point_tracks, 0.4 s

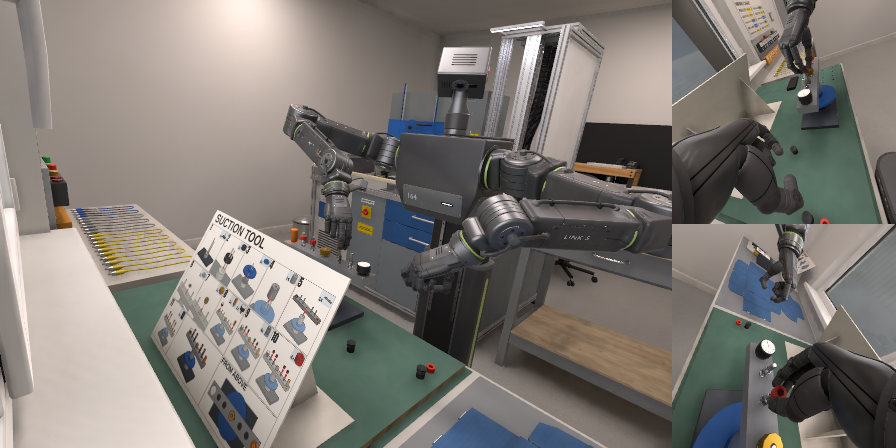R 13 48 838, -8 96 27, 16 28 -95, 11, tips 12 26 105, 20 48 105, 5 50 105, -8 34 51, -18 33 47. L 172 129 673, -2 86 51, 97 14 -19, 17, tips 14 -19 90, 14 -60 92, 5 -37 62, -8 -34 55, -18 -33 50. Base. Camera 1273, 8 -96 -27
0: (344.7, 194.1, 0.806)
1: (339.3, 241.0, 0.852)
2: (341.5, 245.3, 0.823)
3: (0.012, 0.026, 0.105)
4: (0.020, 0.048, 0.105)
5: (0.005, 0.050, 0.105)
6: (-0.008, 0.034, 0.051)
7: (-0.018, 0.033, 0.047)
10: (434.2, 237.7, 0.612)
11: (433.5, 291.4, 0.670)
12: (414.1, 288.1, 0.677)
13: (0.014, -0.019, 0.090)
14: (0.014, -0.060, 0.092)
15: (0.005, -0.037, 0.062)
16: (-0.008, -0.034, 0.055)
17: (-0.018, -0.033, 0.050)
base: (0.000, 0.000, 0.000)

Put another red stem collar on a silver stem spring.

0: (344.1, 199.2, 0.808)
1: (339.1, 246.5, 0.850)
2: (340.5, 249.3, 0.831)
3: (0.013, 0.030, 0.103)
4: (0.019, 0.045, 0.104)
5: (0.006, 0.048, 0.105)
10: (434.1, 237.7, 0.612)
11: (433.6, 291.4, 0.670)
12: (414.0, 288.1, 0.677)
13: (0.013, -0.019, 0.091)
